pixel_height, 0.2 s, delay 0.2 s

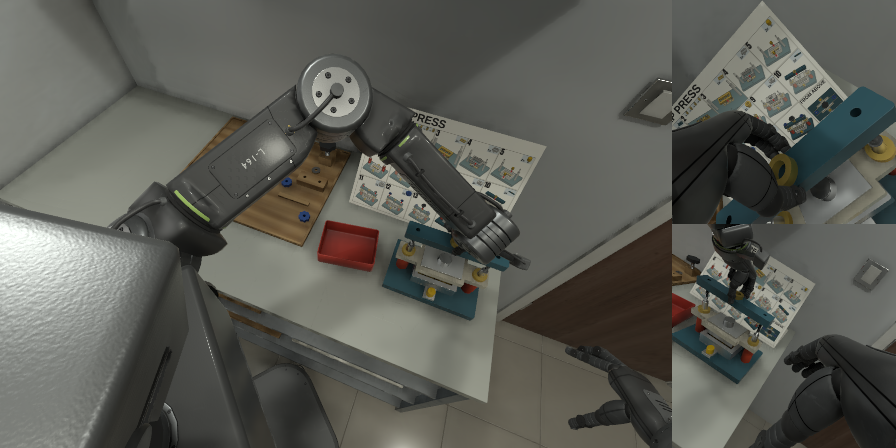R 376 503 52, -21 96 19, 31 -12 94, 81, tips 13 -10 103, 18 89 104, 3 90 105, -11 90 102, -24 88 86. L 281 562 327, -2 100 0, -37 -1 -93, 30, tips 12 -19 104, 20 -61 105, 4 -61 106, -8 -36 47, -18 -35 43. Base. Camera 753, 3 83 55, 100 -4 0

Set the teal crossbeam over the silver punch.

R575386250t500500500 L456245184501500501485t504462482i498522493m500520491r500500500l500500500 B500500500
